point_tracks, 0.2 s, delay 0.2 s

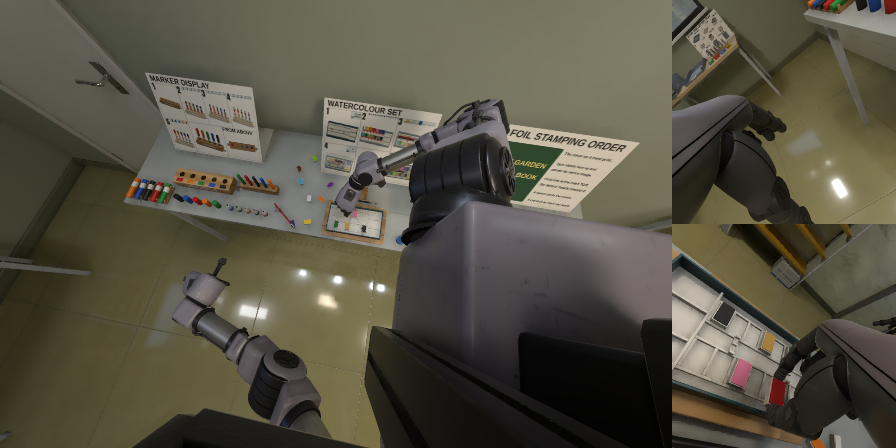R 42 -66 909, -16 15 98, -42 88 -21, 13, tips 14 27 124, 22 66 125, 5 43 64, -12 42 57, -27 38 53. L -449 204 804, 0 31 95, 98 18 -6, 96, tips 15 12 123, 26 -105 124, 5 -106 125, -16 -106 122, -40 -102 103. Base. Camera 887, 0 -31 -95
0: (352.3, 199.2, 0.792)
1: (347.0, 203.2, 0.913)
2: (343.6, 210.2, 0.906)
3: (0.014, 0.027, 0.124)
4: (0.022, 0.066, 0.125)
5: (0.005, 0.043, 0.064)
6: (-0.012, 0.042, 0.057)
7: (-0.027, 0.038, 0.053)
10: (189.2, 276.9, 0.690)
11: (225.3, 282.9, 0.801)
12: (194.7, 276.6, 0.808)
13: (0.015, 0.012, 0.123)
14: (0.026, -0.105, 0.124)
15: (0.005, -0.106, 0.125)
16: (-0.016, -0.106, 0.122)
17: (-0.040, -0.102, 0.103)
base: (0.000, 0.000, 0.000)

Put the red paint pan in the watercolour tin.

0: (357.1, 203.3, 0.794)
1: (349.5, 208.2, 0.912)
2: (347.8, 212.6, 0.908)
3: (0.016, 0.037, 0.121)
4: (0.021, 0.055, 0.121)
5: (0.005, 0.045, 0.062)
6: (-0.012, 0.043, 0.056)
7: (-0.027, 0.040, 0.051)
10: (189.2, 276.8, 0.690)
11: (225.2, 282.9, 0.801)
12: (194.6, 276.5, 0.808)
